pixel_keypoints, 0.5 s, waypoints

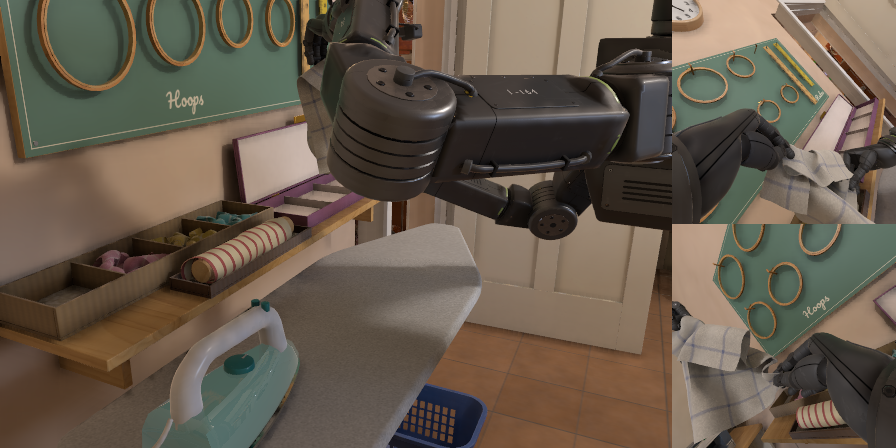R -8 -123 1030, -48 23 -85, -83 -44 35, 0, tips 13 38 105, 18 44 106, 5 40 106, -10 38 103, -23 40 92. L -5 -244 905, -18 58 79, 25 80 -54, 0, tips 11 -51 97, 16 -38 102, 2 -46 105, -11 -41 103, -23 -43 92. Base. Camera 1366, 0 -95 -30

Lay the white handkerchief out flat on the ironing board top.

R539335483510380506501373505t504531484i498481491m499490494r500500500l500500500 L510178504495289497491278498t504491494i500506497m502506497r500499500l500500500
